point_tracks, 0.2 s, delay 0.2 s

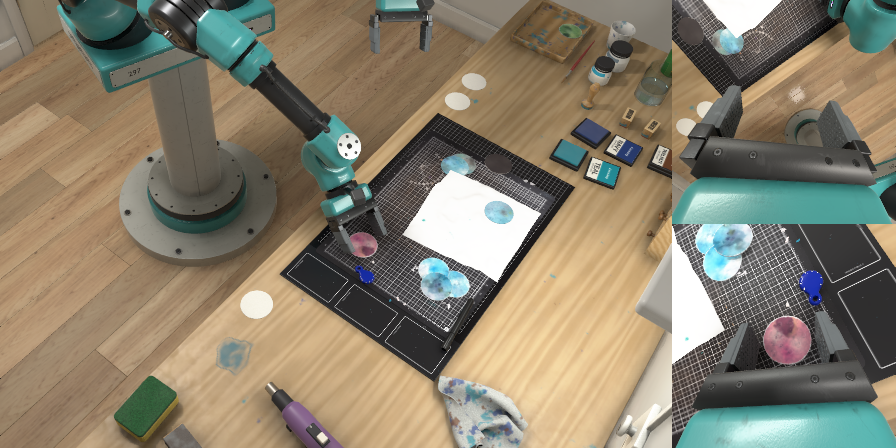R 56 29 1408, 41 90 14, -82 43 -38, 70. L 132 -367 1412, 0 92 40, -98 8 -18, 94. Camera 1175, 5 -60 -80
0: (338.3, 184.2, 1.391)
1: (379.9, 227.7, 1.425)
2: (344.7, 247.2, 1.391)
10: (401.2, -17.2, 1.363)
11: (372.1, 45.4, 1.402)
12: (425.6, 43.5, 1.422)

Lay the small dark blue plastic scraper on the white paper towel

0: (338.5, 181.8, 1.385)
1: (381.7, 224.7, 1.421)
2: (343.4, 245.8, 1.384)
